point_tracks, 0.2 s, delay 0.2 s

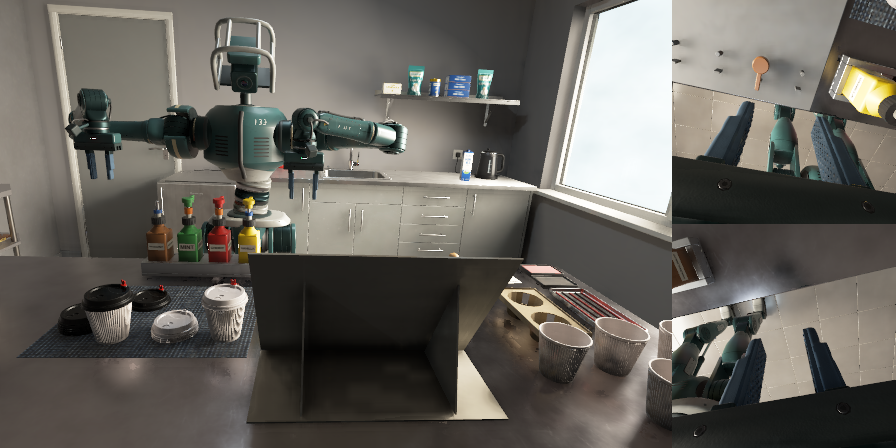R -684 -143 1143, -5 96 27, -100 -3 -8, 36. L -95 -84 1119, -5 96 27, -100 -3 -8, 54. Base. Camera 467, 5 -96 -27
0: (96.1, 132.0, 1.110)
1: (111.0, 174.4, 1.145)
2: (91.2, 173.7, 1.140)
10: (303.1, 151.4, 1.087)
11: (289.0, 193.3, 1.116)
12: (314.8, 194.2, 1.122)
base: (0.000, 0.000, 0.000)

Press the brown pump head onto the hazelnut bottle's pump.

0: (96.2, 132.0, 1.110)
1: (111.1, 174.4, 1.145)
2: (91.2, 173.7, 1.140)
10: (312.4, 185.6, 1.117)
11: (298.6, 225.5, 1.146)
12: (323.6, 226.2, 1.152)
